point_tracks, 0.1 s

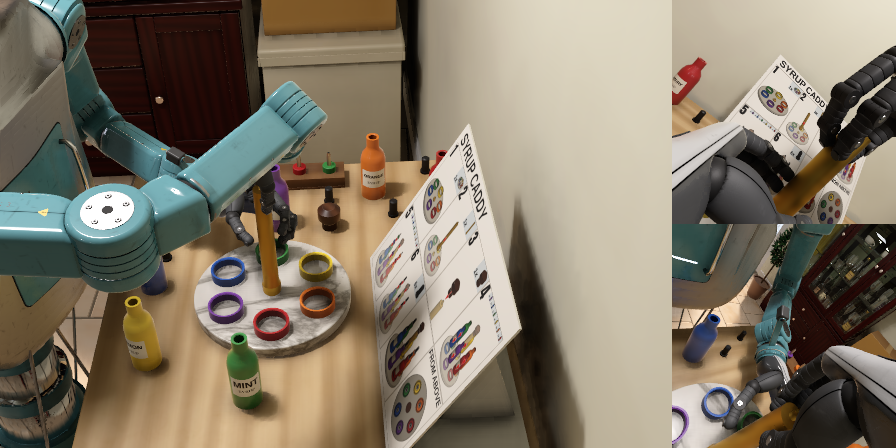R -110 -36 1333, 4 77 64, -46 -55 69, 17, tips 15 29 124, 21 62 125, 4 61 125. L -108 16 1383, 28 65 -71, -96 20 -19, 36, tips 15 -21 124, 21 -72 125, 4 -72 125. Base. Camera 1026, -4 -77 -64
0: (252.1, 129.4, 1.256)
1: (265.1, 205.0, 1.320)
2: (254.7, 191.4, 1.346)
3: (0.015, 0.029, 0.124)
4: (0.021, 0.062, 0.125)
5: (0.004, 0.061, 0.125)
10: (247.7, 184.9, 1.468)
11: (246.1, 237.4, 1.377)
12: (282.0, 229.8, 1.388)
13: (0.015, -0.021, 0.124)
14: (0.021, -0.072, 0.125)
15: (0.004, -0.072, 0.125)
base: (0.000, 0.000, 0.000)

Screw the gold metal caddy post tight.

0: (252.0, 129.2, 1.257)
1: (261.7, 202.3, 1.325)
2: (257.7, 193.5, 1.341)
3: (0.016, 0.045, 0.120)
4: (0.021, 0.051, 0.122)
5: (0.004, 0.056, 0.123)
10: (247.9, 184.8, 1.468)
11: (246.2, 237.3, 1.377)
12: (282.3, 229.7, 1.388)
